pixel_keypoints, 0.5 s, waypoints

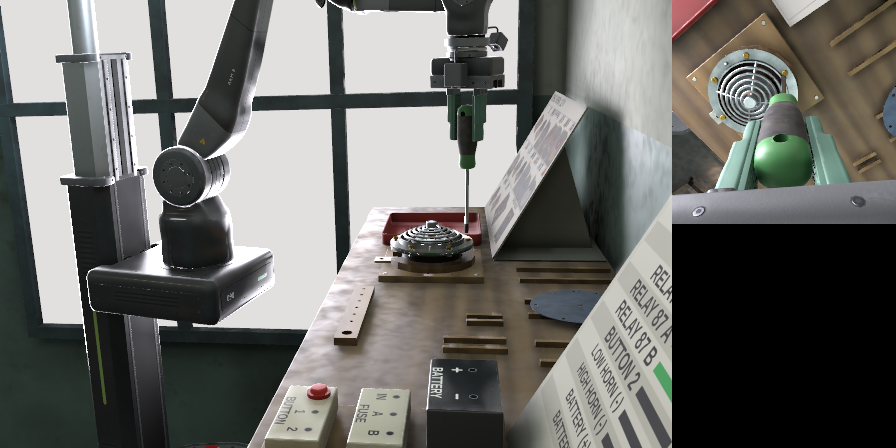R 213 -149 1224, 3 97 23, 76 13 -64, 31. Base. Camera 378, -4 -97 -23

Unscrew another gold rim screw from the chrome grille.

R627248502628358504626362499 B500500500
